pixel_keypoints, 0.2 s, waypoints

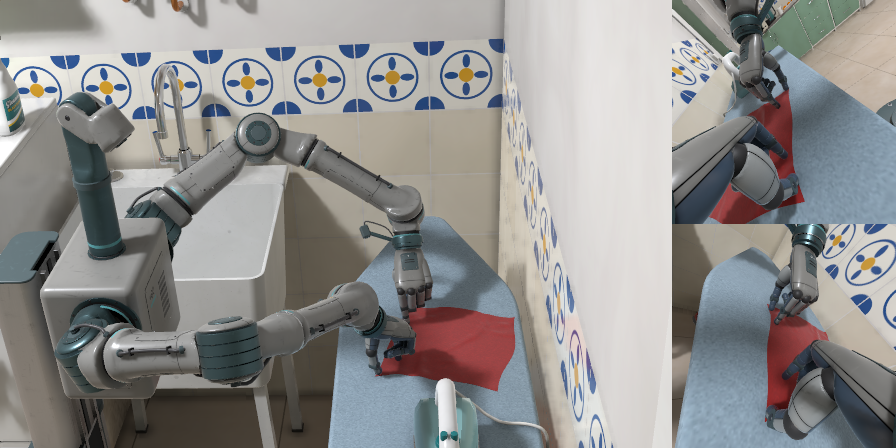R 102 269 1924, 5 88 48, 71 -37 60, 22, tips 15 20 122, 15 77 123, 6 36 87, -9 31 78, -18 32 70. L 146 186 2065, 6 86 51, -6 -51 86, 7, tips 15 -30 121, 15 -71 123, 7 -33 78, -8 -30 71, -17 -31 62. Camera 2081, -6 -87 -49

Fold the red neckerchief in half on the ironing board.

R550630501547711504556702499t500504500i500495501m500500501r500500500l501500500 L567562501567628500569637503t500493499i501511499m500498503r500499502l500500503
